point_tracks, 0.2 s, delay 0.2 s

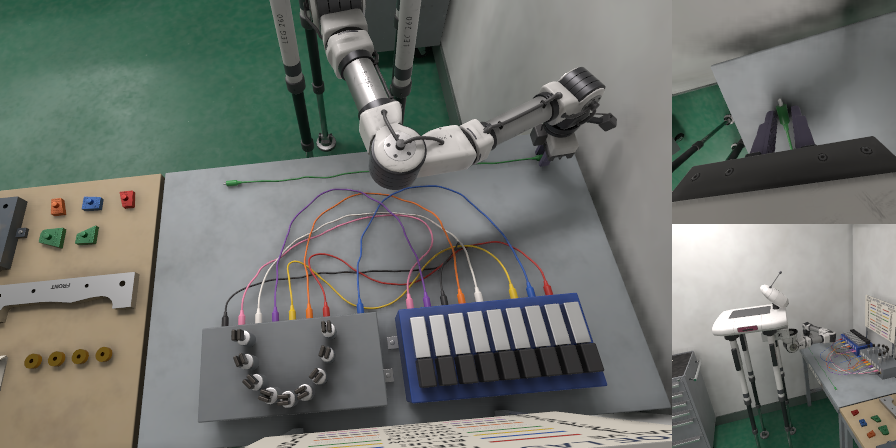R 485 -160 913, 20 37 91, 7 92 -39, 22. Base. Camera 824, -6 -39 -92
0: (558.5, 124.3, 0.804)
1: (539.5, 147.5, 0.921)
2: (544.4, 162.6, 0.904)
base: (0.000, 0.000, 0.000)

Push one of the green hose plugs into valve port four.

0: (557.1, 125.9, 0.809)
1: (539.8, 152.8, 0.922)
2: (542.1, 160.0, 0.914)
